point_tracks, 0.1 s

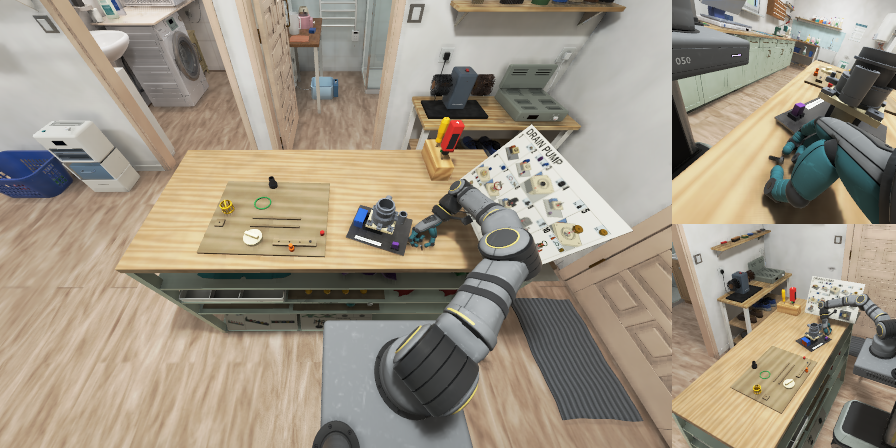R 285 78 789, 0 92 39, -100 -1 1, 10, tips 15 24 91, 15 56 92, 6 36 62. Base. Head 0 53. Camera 676, 0 -60 -80
0: (425.3, 212.8, 0.743)
1: (424.3, 246.4, 0.789)
2: (415.4, 246.4, 0.789)
3: (0.015, 0.024, 0.091)
4: (0.015, 0.056, 0.092)
5: (0.006, 0.036, 0.062)
base: (0.000, 0.000, 0.000)
head: (-0.001, 0.924)

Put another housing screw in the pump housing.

0: (425.3, 212.8, 0.743)
1: (423.6, 246.4, 0.789)
2: (416.1, 246.3, 0.789)
3: (0.015, 0.028, 0.091)
4: (0.015, 0.052, 0.092)
head: (0.001, 0.924)
